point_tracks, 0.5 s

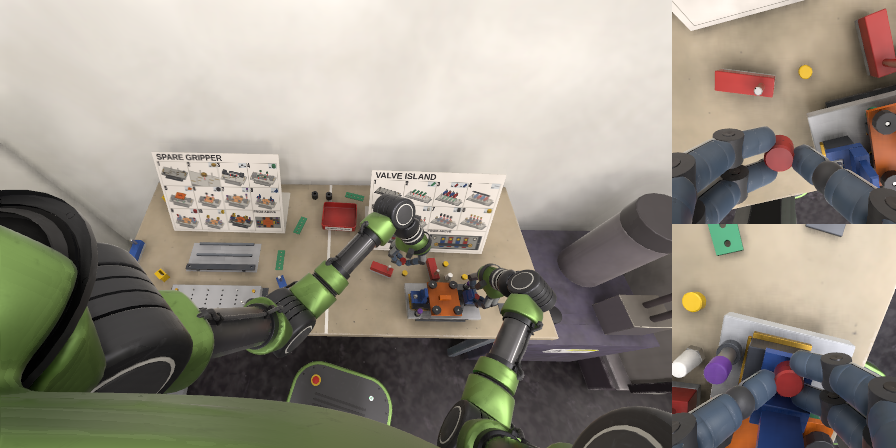R 424 216 892, 2 54 84, 32 80 -51, 7, tips 0 -12 144, 12 12 146, -12 11 146. L 200 108 864, 0 52 86, 93 31 -19, 8, tips 0 13 146, 12 -14 145, -12 -11 146. Base. Head 16 59. Camera 974, 0 -52 -86
0: (492.0, 279.4, 0.791)
1: (472.5, 290.2, 0.899)
2: (477.5, 298.4, 0.885)
3: (0.000, -0.012, 0.144)
4: (0.012, 0.012, 0.146)
5: (-0.012, 0.011, 0.146)
10: (412.6, 240.6, 0.762)
11: (407.9, 261.2, 0.862)
12: (398.6, 258.0, 0.867)
13: (0.000, 0.013, 0.146)
14: (0.012, -0.014, 0.145)
15: (-0.012, -0.011, 0.146)
base: (0.000, 0.000, 0.000)
head: (0.281, 1.029)

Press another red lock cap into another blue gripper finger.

0: (492.2, 278.9, 0.788)
1: (473.5, 291.1, 0.894)
2: (477.3, 297.2, 0.883)
3: (0.000, 0.002, 0.139)
4: (0.012, -0.003, 0.139)
5: (-0.012, -0.001, 0.142)
10: (413.0, 240.5, 0.762)
11: (406.9, 260.7, 0.863)
12: (400.3, 258.4, 0.866)
13: (0.000, 0.002, 0.141)
14: (0.012, -0.004, 0.141)
15: (-0.012, -0.003, 0.143)
